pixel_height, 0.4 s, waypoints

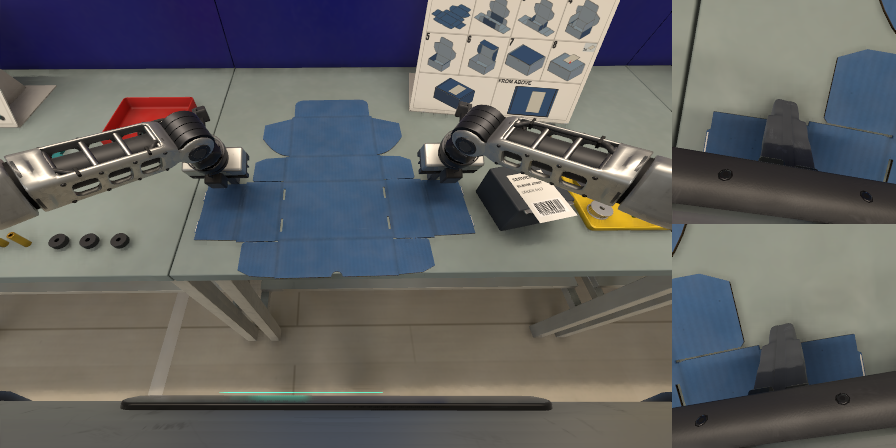R 221 491 448, -1 92 40, 100 0 2, 0. L -230 491 437, -1 91 41, 100 0 2, 0. Base. Head 0 57. Camera 506, 0 84 54, 100 0 0

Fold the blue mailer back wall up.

R437196015489499500501 L227203013489499499501 B500500500
